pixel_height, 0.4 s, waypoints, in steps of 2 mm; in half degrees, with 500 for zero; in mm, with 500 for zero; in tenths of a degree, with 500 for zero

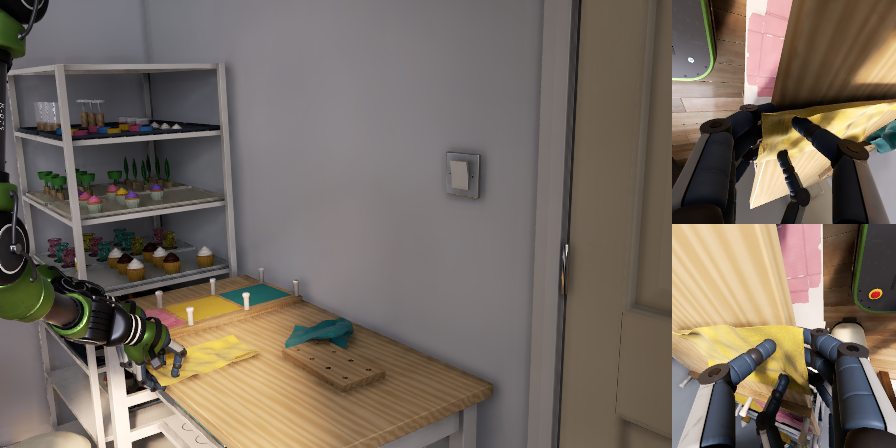R -367 594 1283, 18 88 43, -82 38 -43, 18, tips 0 -17 144, 12 18 146, -12 18 146. L -409 594 1342, 46 89 4, 64 -37 67, 17, tips 0 17 144, 12 -17 146, -12 -18 146. Base. Camera 1383, -1 21 98, 100 3 0

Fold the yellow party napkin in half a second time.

R164370401506503493508t500495501i500502500m500502500 L151360400507497492508t500504501i500497500m500497500 B500500500
